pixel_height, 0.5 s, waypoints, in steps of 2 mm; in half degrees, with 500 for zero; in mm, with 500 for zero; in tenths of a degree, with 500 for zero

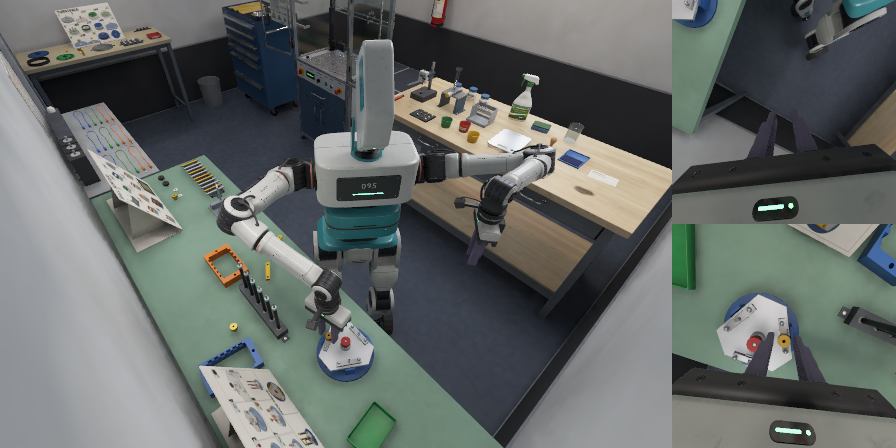R -23 998 514, 0 100 0, -81 0 58, 37. L 414 822 678, 0 100 0, 18 0 98, 28. Base. Camera 1935, 0 71 70, 100 0 0

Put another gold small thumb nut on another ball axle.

R297338483500438500500 L471255556 B500500500
